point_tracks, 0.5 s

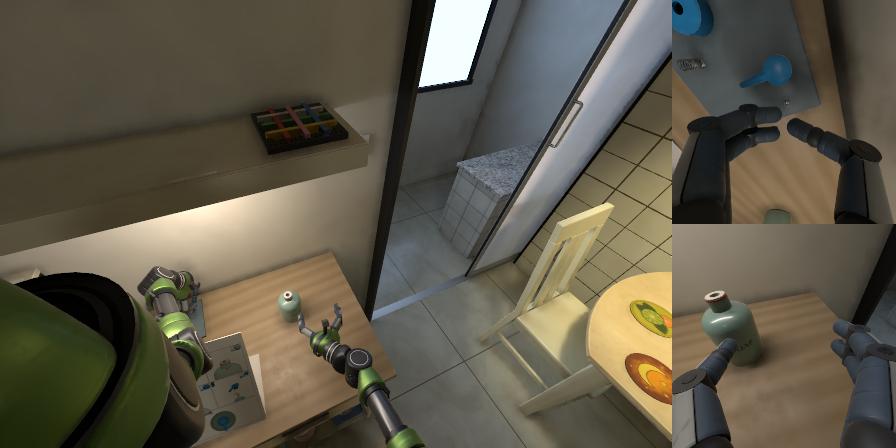R -57 302 919, -22 -43 87, 97 -16 16, 105, tips 0 -62 146, 12 61 147, -12 61 147. L -522 296 1005, 0 76 65, 6 -65 75, 5, tips 0 12 130, 12 -11 131, -12 -11 131. Base. Camera 970, 0 -71 -71
0: (324.6, 341.8, 0.814)
1: (299.5, 316.8, 0.909)
2: (336.2, 308.8, 0.930)
3: (0.000, -0.062, 0.146)
4: (0.012, 0.061, 0.147)
5: (-0.012, 0.061, 0.147)
10: (180.8, 283.6, 0.926)
11: (194.5, 300.6, 1.014)
12: (191.3, 306.6, 0.995)
13: (0.000, 0.012, 0.130)
14: (0.012, -0.011, 0.131)
15: (-0.012, -0.011, 0.131)
base: (0.000, 0.000, 0.000)

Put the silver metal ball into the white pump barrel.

0: (324.7, 341.9, 0.814)
1: (299.5, 316.8, 0.909)
2: (336.4, 308.8, 0.929)
10: (183.6, 287.4, 0.943)
11: (196.6, 303.7, 1.031)
12: (193.7, 309.7, 1.012)
15: (-0.012, -0.011, 0.130)
